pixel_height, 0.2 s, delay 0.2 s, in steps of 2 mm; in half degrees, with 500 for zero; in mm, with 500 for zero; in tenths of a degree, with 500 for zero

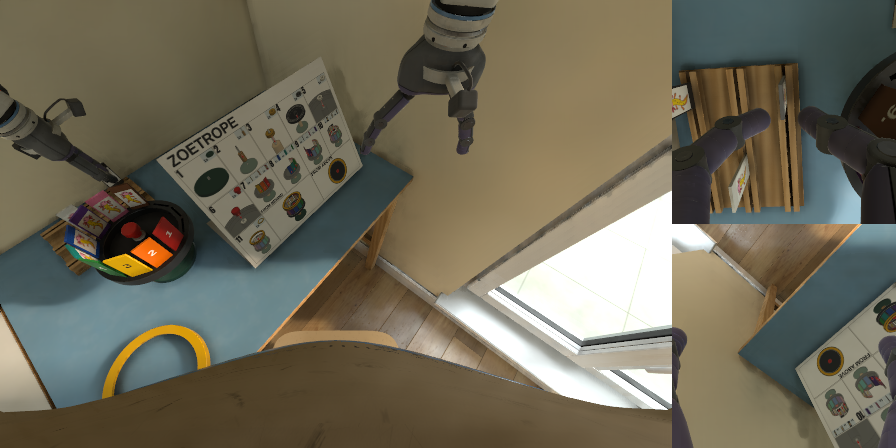R 119 285 301, 0 100 0, -100 0 0, 126, tips 0 -74 146, 0 74 147. L -491 433 375, 10 98 18, 78 3 -62, 18, tips 0 18 146, 0 -17 147. Base. Camera 1328, 0 87 50, 100 0 0

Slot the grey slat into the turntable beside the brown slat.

R413145522i500500500 L115184428499496503501t500501500i500500500 B500500500
